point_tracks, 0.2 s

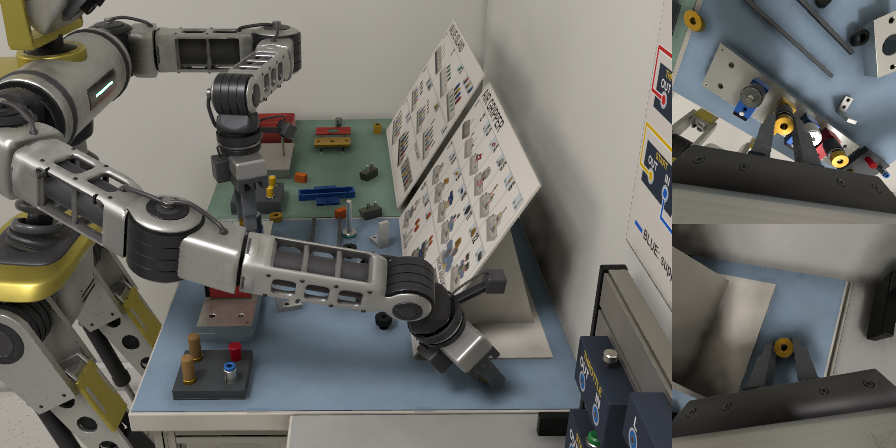R 200 195 1045, 56 57 60, 45 40 -80, 25. L -143 -8 1269, 3 89 46, 38 42 -82, 24. Base. Camera 676, -3 -89 -46
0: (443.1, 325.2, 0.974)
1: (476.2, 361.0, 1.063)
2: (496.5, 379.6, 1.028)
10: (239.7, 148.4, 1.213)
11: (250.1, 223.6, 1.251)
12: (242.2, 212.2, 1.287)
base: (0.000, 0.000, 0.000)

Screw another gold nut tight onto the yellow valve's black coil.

0: (443.2, 325.3, 0.974)
1: (479.1, 363.7, 1.058)
2: (493.8, 377.1, 1.032)
10: (239.6, 149.8, 1.213)
11: (243.9, 223.6, 1.255)
12: (248.2, 214.7, 1.283)
